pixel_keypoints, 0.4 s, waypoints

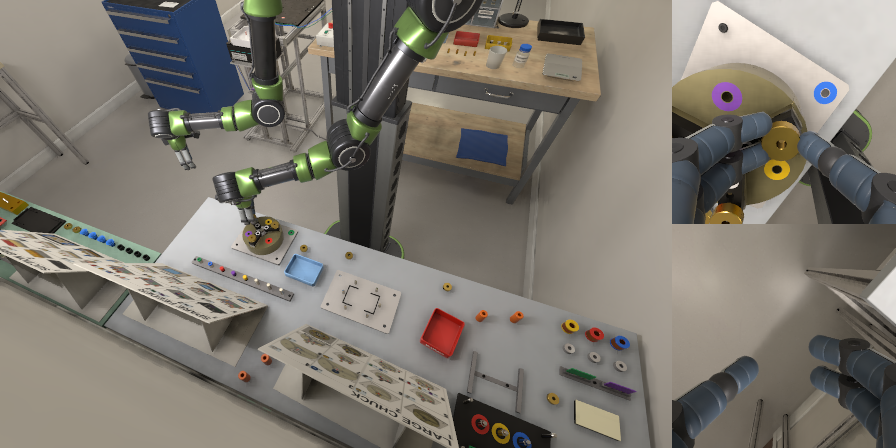R -568 -242 1240, 5 57 82, 34 76 -55, 34, tips 0 -26 146, 12 25 147, -12 25 146. L -289 -28 1099, 4 58 82, -6 -81 58, 17, tips 0 17 145, 12 -17 146, -12 -16 147. Base. Camera 1808, -4 -58 -81

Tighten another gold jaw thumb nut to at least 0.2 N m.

R340369500353398502355415497t500499500i500500500m500499500 L406452499417483496414490504t500490497i500506498m500508498 B500499500
